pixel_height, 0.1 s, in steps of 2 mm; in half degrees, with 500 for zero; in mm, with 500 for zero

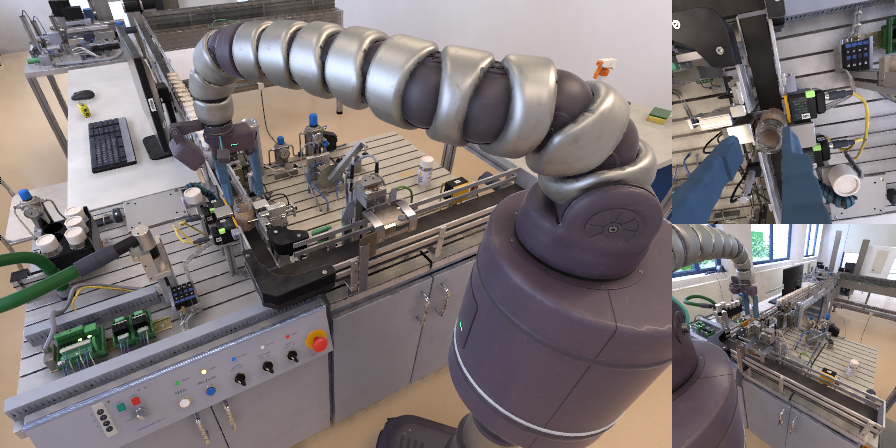R -262 595 811, -2 100 3, -89 0 -45, 56. Camera 1604, 0 64 76, 100 1 0

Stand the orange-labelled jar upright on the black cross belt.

R232201498500500500500
